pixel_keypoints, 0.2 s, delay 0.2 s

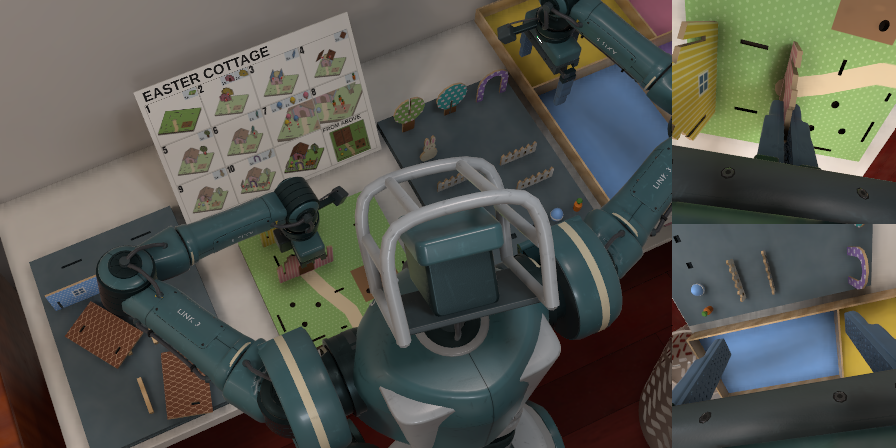R 371 -270 1680, 4 47 88, -41 -79 45, 110. L -58 58 1703, 3 46 89, 41 80 -43, 3. Base. Camera 1614, -4 -47 -88

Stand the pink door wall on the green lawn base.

R715209500 L462501504469553504465540503 B500500500
